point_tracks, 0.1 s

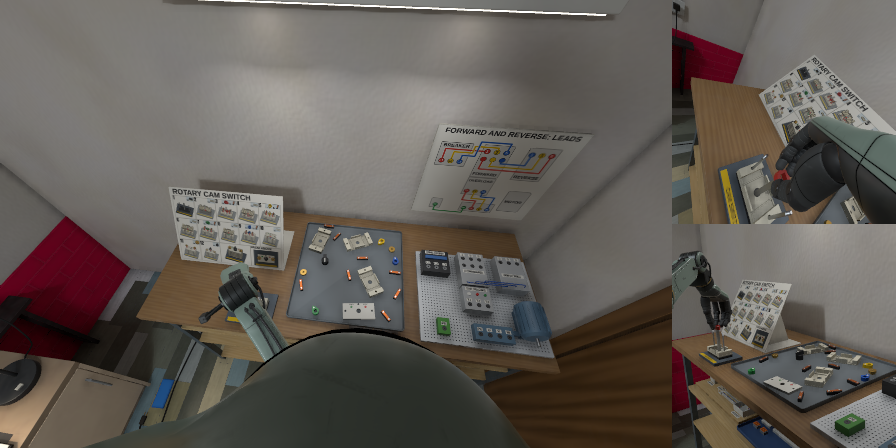R -300 222 874, 0 61 79, -50 -69 53, 15, tips 20 40 148, 27 73 149, 6 76 150, -16 70 145. Base. Camera 953, 0 -61 -79
0: (228.7, 275.4, 0.779)
1: (242.2, 297.4, 0.865)
2: (238.7, 288.3, 0.883)
3: (0.020, 0.040, 0.148)
4: (0.027, 0.073, 0.149)
5: (0.006, 0.076, 0.150)
6: (-0.016, 0.070, 0.145)
base: (0.000, 0.000, 0.000)

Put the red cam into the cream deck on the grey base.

0: (228.9, 275.8, 0.781)
1: (241.6, 295.7, 0.870)
2: (239.6, 290.4, 0.881)
3: (0.020, 0.049, 0.146)
4: (0.027, 0.070, 0.149)
5: (0.006, 0.071, 0.148)
6: (-0.016, 0.069, 0.145)
